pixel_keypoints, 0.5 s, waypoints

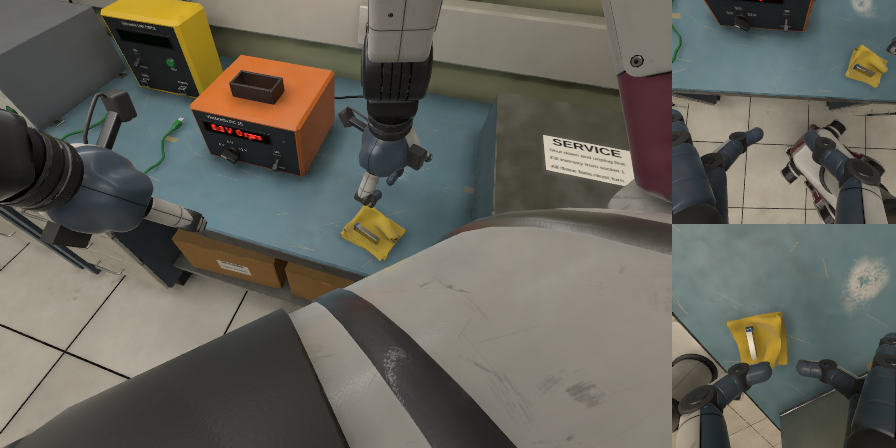R 85 -60 548, 8 50 86, 65 -68 34, 23, tips 0 -21 128, 23 101 131, 0 20 131, -23 103 129. L -206 -10 391, 15 19 97, 94 27 -20, 45, tips 0 32 145, 23 -103 129, 0 -31 147, -23 -100 131. Camera 505, 0 -58 -82

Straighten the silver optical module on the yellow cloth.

R531453576524518565535498560t500499501i500502499r500500501 L249443503360496501315475503t500501500i500500501m500499500r500497497
